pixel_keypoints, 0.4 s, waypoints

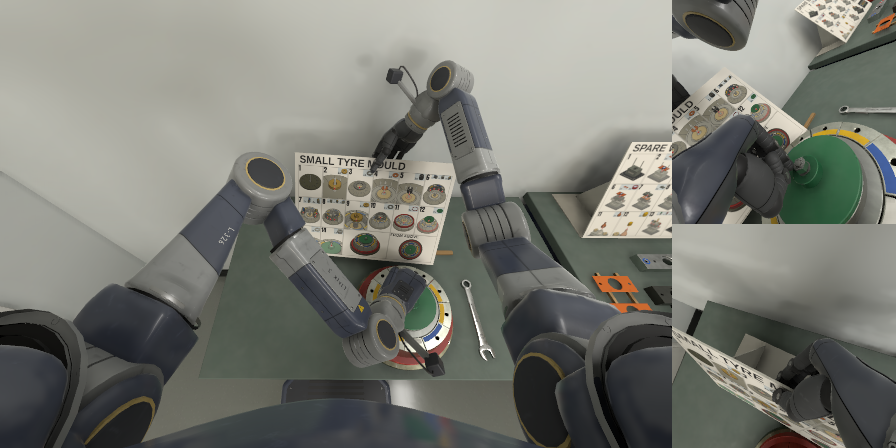R 99 -147 619, -52 83 21, -7 -28 96, 0, tips 15 40 124, 21 52 125, 4 52 125, -12 50 121, -27 49 108. L 174 166 573, 20 32 93, -59 80 -15, 0, tips 21 -44 81, 17 -48 124, 6 -44 74, -10 -40 66, -22 -39 60. Base. Head 0 56. Camera 705, 0 -56 -83

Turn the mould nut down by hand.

R563353500537415493536415505t505541473i497475486m500493497r501494497l501500500 L578597497570607497574597497t500499501i500501500m500500501r500500500l500500500 B500501500
